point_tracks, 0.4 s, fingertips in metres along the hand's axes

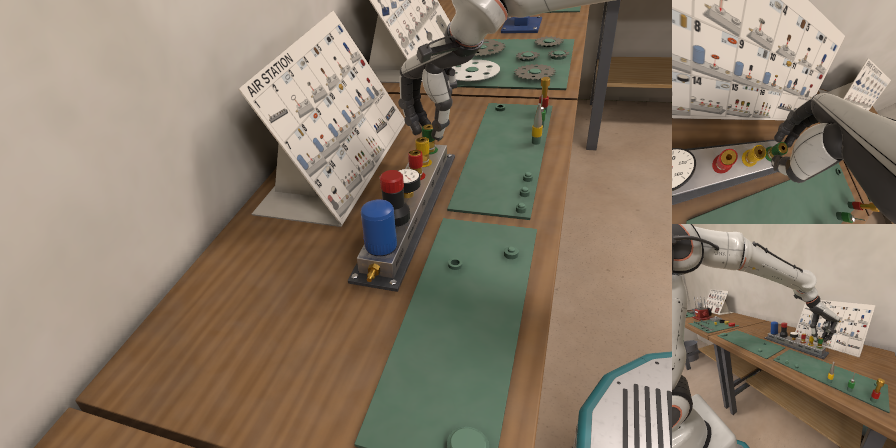R 182 -191 1097, 15 80 58, -51 -45 74, 26, tips 20 43 176, 34 89 178, 9 90 178, -15 60 80, -31 59 73. Base. Camera 598, -13 -80 -58
0: (424.5, 67.2, 1.027)
1: (435.2, 129.7, 1.080)
2: (420.5, 122.3, 1.114)
3 thumb: (0.020, 0.043, 0.176)
4 index: (0.034, 0.089, 0.178)
5 middle: (0.009, 0.090, 0.178)
6 ring: (-0.015, 0.060, 0.080)
7 little: (-0.031, 0.059, 0.073)
base: (0.000, 0.000, 0.000)

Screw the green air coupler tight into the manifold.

0: (426.0, 66.3, 1.027)
1: (439.6, 127.2, 1.085)
2: (417.1, 123.5, 1.110)
3 thumb: (0.021, 0.042, 0.176)
4 index: (0.033, 0.091, 0.178)
5 middle: (0.009, 0.091, 0.178)
6 ring: (-0.014, 0.057, 0.091)
7 little: (-0.031, 0.056, 0.082)
